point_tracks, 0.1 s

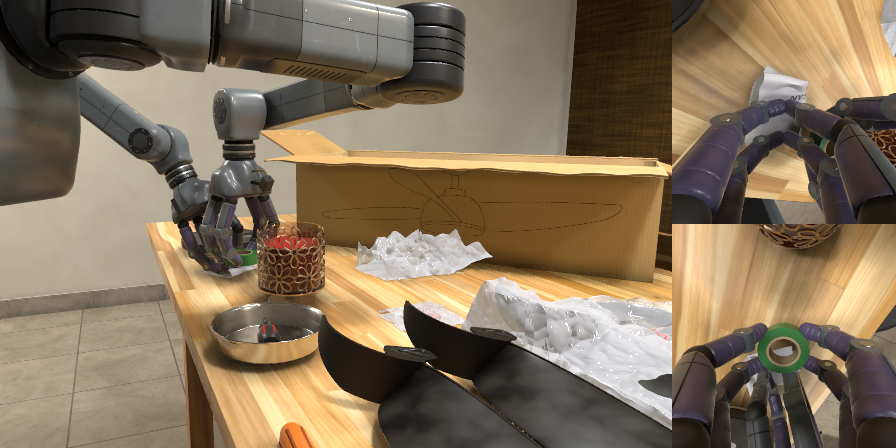R -178 54 1046, 0 98 18, -70 13 -70, 35, tips 23 -27 176, 22 27 175, -22 31 175, -22 -32 175. L -217 75 1105, 48 88 -2, 75 -42 -51, 0, tips 22 7 177, 22 -6 177, -22 -7 177, -22 6 177. Camera 296, 0 -98 -18
0: (239.2, 188.4, 1.025)
1: (252.9, 249.2, 1.066)
2: (229.0, 254.0, 1.027)
3: (0.023, -0.027, 0.176)
4: (0.022, 0.027, 0.175)
5: (-0.022, 0.031, 0.175)
6: (-0.022, -0.032, 0.175)
10: (197.8, 208.1, 1.107)
11: (229.7, 258.8, 1.100)
12: (223.2, 262.7, 1.110)
13: (0.022, 0.007, 0.177)
14: (0.022, -0.006, 0.177)
15: (-0.022, -0.007, 0.177)
16: (-0.022, 0.006, 0.177)

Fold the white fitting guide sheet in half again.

0: (237.3, 188.7, 1.021)
1: (248.1, 250.3, 1.057)
2: (230.4, 253.7, 1.030)
3: (0.022, -0.014, 0.171)
4: (0.022, 0.007, 0.169)
5: (-0.022, 0.009, 0.169)
6: (-0.022, -0.010, 0.169)
10: (197.9, 209.0, 1.107)
11: (229.9, 259.6, 1.100)
12: (223.3, 263.6, 1.111)
13: (0.022, -0.010, 0.168)
14: (0.022, 0.018, 0.164)
15: (-0.022, 0.018, 0.164)
16: (-0.022, -0.019, 0.164)
